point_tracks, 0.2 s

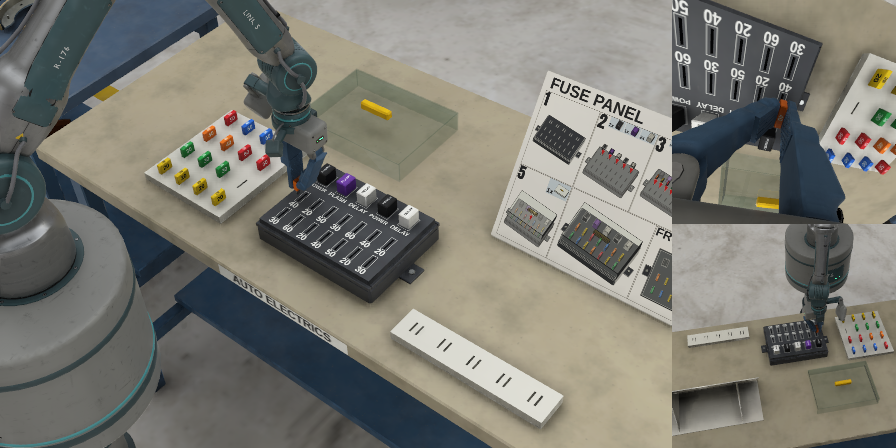R -66 -78 1704, 5 70 71, -76 -44 48, 8. Base. Camera 1221, -8 -71 -70
0: (292.3, 126.4, 1.619)
1: (303.4, 182.2, 1.697)
2: (291.8, 175.6, 1.711)
base: (0.000, 0.000, 0.000)

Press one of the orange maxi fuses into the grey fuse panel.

0: (292.3, 126.4, 1.619)
1: (301.8, 181.2, 1.699)
2: (293.4, 176.5, 1.709)
